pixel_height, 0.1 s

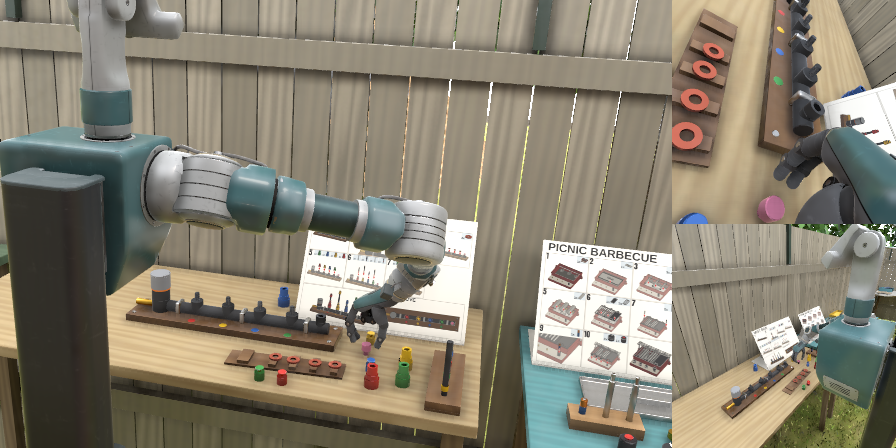R 106 705 1370, 0 100 0, -84 0 54, 43, tips 15 19 124, 23 77 126, 6 77 125, -10 40 65, -21 39 59. Base. Camera 745, 2 30 95, 100 -5 0

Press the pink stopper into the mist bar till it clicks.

R365342031500500500493t500503500i500495500m500495500r500500501l500500501 B500500500
